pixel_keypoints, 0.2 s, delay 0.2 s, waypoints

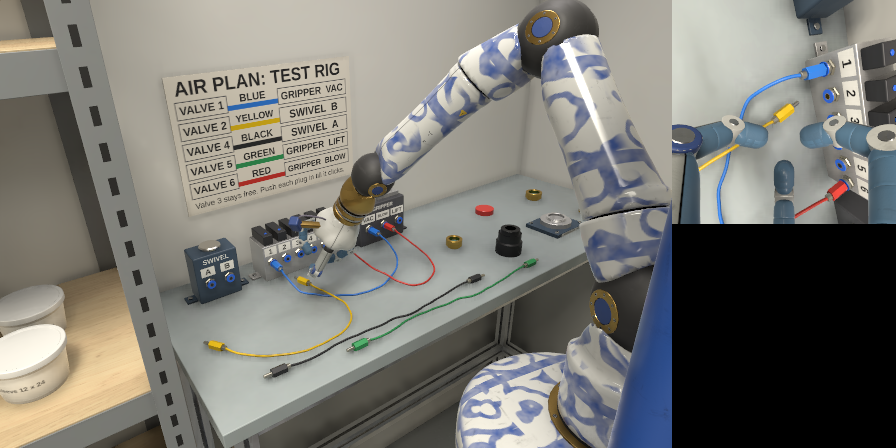R -43 75 960, -42 62 66, 19 -65 73, 31, tips 0 -23 133, 20 12 133, -20 12 133. Base. Camera 532, -5 -91 -41

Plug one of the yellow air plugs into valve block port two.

R498510517471578516479548519t500500500i499500500m499500500 B500500500
